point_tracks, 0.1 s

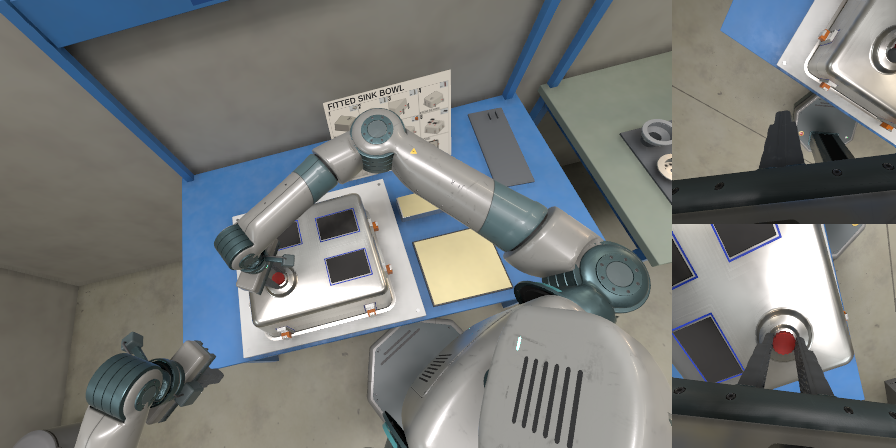R -157 144 847, 12 39 91, -29 89 -34, 32. L -258 325 677, 13 39 91, 59 -77 24, 0. Base. Camera 1018, -13 -39 -91
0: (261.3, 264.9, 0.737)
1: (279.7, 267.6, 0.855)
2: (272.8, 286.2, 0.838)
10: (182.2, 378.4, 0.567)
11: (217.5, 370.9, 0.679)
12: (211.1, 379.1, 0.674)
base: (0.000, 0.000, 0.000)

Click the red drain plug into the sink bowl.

0: (263.4, 266.7, 0.751)
1: (280.7, 271.0, 0.868)
2: (275.2, 285.9, 0.853)
10: (181.9, 378.0, 0.568)
11: (217.3, 370.6, 0.680)
12: (210.9, 378.9, 0.675)
base: (0.000, 0.000, 0.001)
